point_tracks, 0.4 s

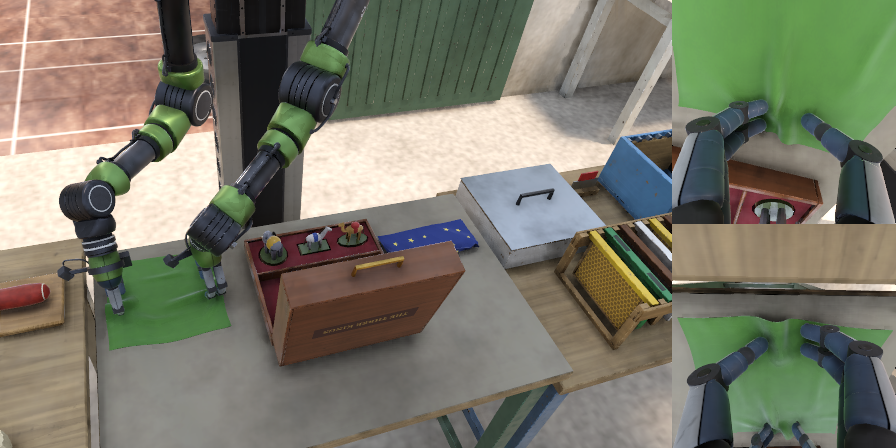R -454 158 1157, -9 68 73, -41 -69 60, 34, tips 0 -26 144, 12 26 145, -12 25 145. L -276 127 1209, -8 72 69, -52 -62 58, 36, tips 0 27 144, 12 -25 145, -12 -27 145. Base. Camera 985, 9 -70 -71
0: (104.5, 262.5, 1.070)
1: (119.0, 309.0, 1.141)
2: (114.4, 289.1, 1.173)
3: (0.000, -0.026, 0.144)
4: (0.012, 0.026, 0.145)
5: (-0.012, 0.025, 0.145)
10: (203.1, 243.4, 1.126)
11: (202.8, 272.8, 1.225)
12: (212.8, 290.4, 1.193)
13: (0.000, 0.027, 0.144)
14: (0.012, -0.025, 0.145)
15: (-0.012, -0.027, 0.145)
base: (0.000, 0.000, 0.000)

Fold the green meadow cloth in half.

0: (104.6, 263.2, 1.071)
1: (118.1, 305.8, 1.148)
2: (115.2, 292.8, 1.169)
3: (0.000, -0.016, 0.143)
4: (0.012, 0.016, 0.145)
5: (-0.012, 0.017, 0.145)
10: (203.0, 244.4, 1.128)
11: (204.7, 277.1, 1.221)
12: (211.1, 288.2, 1.200)
13: (0.000, 0.016, 0.143)
14: (0.012, -0.017, 0.145)
15: (-0.012, -0.017, 0.144)
